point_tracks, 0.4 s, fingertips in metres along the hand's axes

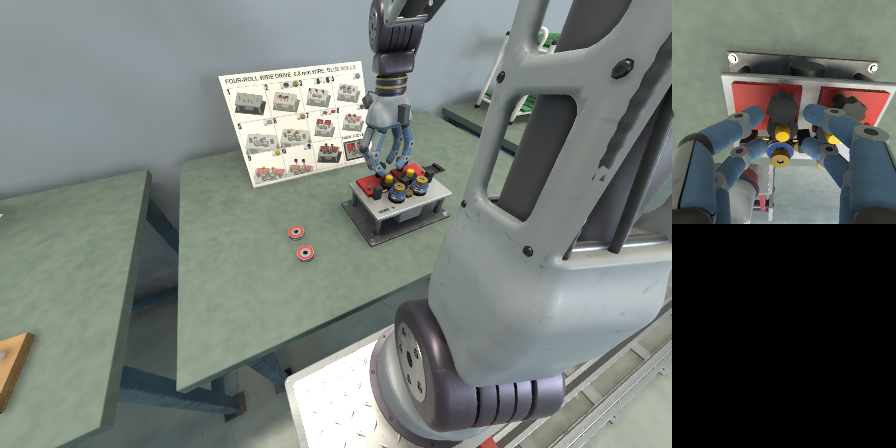R 119 -145 539, 8 76 64, 87 -37 33, 36, tips 18 -26 147, 18 26 146, -18 25 147, -18 -26 147. Base. Head -24 48. Camera 443, 0 -67 -74
0: (388.3, 108.2, 0.462)
1: (375.1, 165.9, 0.530)
2: (393.6, 159.4, 0.549)
3 thumb: (0.018, -0.026, 0.147)
4 index: (0.018, 0.026, 0.146)
5 middle: (-0.018, 0.025, 0.147)
6 ring: (-0.018, -0.026, 0.147)
base: (0.000, 0.000, 0.000)
head: (-0.420, 0.836)

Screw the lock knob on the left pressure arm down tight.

0: (386.7, 108.3, 0.460)
1: (387.9, 165.7, 0.529)
2: (385.4, 152.8, 0.567)
6 ring: (-0.018, -0.025, 0.147)
head: (-0.423, 0.836)
